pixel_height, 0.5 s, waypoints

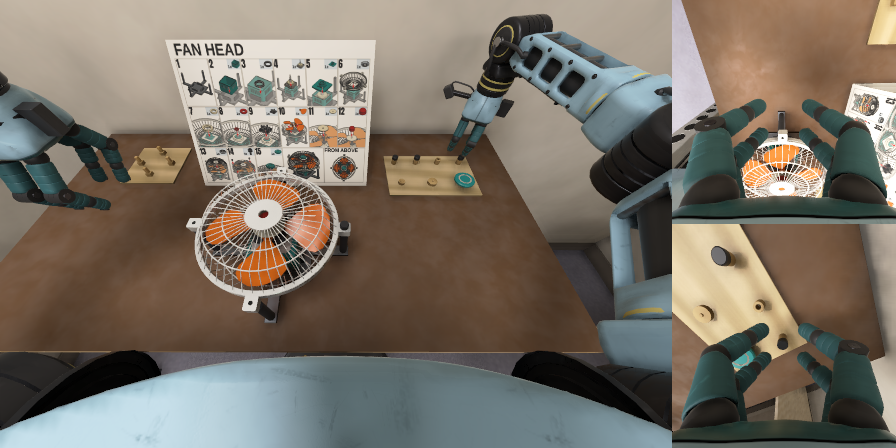R 327 381 493, 0 100 0, 50 0 86, 29, tips 19 -23 131, 19 23 131, -19 23 131, -19 -23 131. L -349 248 222, 0 100 0, 3 0 100, 36, tips 19 26 131, 19 -26 131, -19 -26 131, -19 26 131. Base. Head 0 57. Camera 444, 0 84 54, 100 0 0

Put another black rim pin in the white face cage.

R457149046501500500501t500500500i500500500m500499501r500500500 L097187196500500500500i500500500m500500500r500500500 B500500500 E497499
